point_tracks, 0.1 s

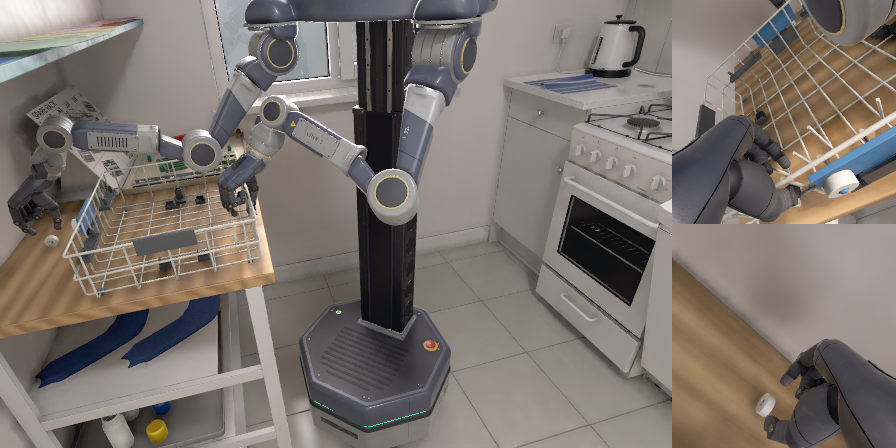R -692 9 978, 8 82 56, -95 24 -21, 23, tips 15 20 124, 15 74 125, 6 43 74, -10 40 66, -21 39 60. L -216 -32 946, 6 86 50, 94 -21 25, 9, tips 15 -30 124, 15 -64 125, 6 -43 75, -10 -40 66, -21 -39 59. Base. Camera 1328, -6 -86 -50
0: (17.0, 182.4, 0.910)
1: (53.2, 224.5, 0.982)
2: (33.3, 229.0, 0.973)
3: (0.015, 0.020, 0.124)
4: (0.015, 0.074, 0.125)
5: (0.006, 0.043, 0.074)
6: (-0.010, 0.040, 0.066)
7: (-0.021, 0.039, 0.060)
10: (231.2, 159.8, 0.886)
11: (247.1, 207.7, 0.950)
12: (234.4, 210.2, 0.943)
13: (0.015, -0.030, 0.124)
14: (0.015, -0.064, 0.125)
15: (0.006, -0.043, 0.075)
16: (-0.010, -0.040, 0.066)
17: (-0.021, -0.039, 0.059)
base: (0.000, 0.000, 0.000)

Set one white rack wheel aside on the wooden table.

0: (16.8, 181.6, 0.910)
1: (53.2, 223.7, 0.982)
2: (33.3, 228.2, 0.973)
4: (0.015, 0.073, 0.125)
5: (0.006, 0.044, 0.074)
7: (-0.021, 0.040, 0.059)
10: (231.2, 159.8, 0.886)
11: (247.2, 207.6, 0.950)
12: (234.4, 210.2, 0.943)
15: (0.006, -0.044, 0.075)
16: (-0.010, -0.041, 0.066)
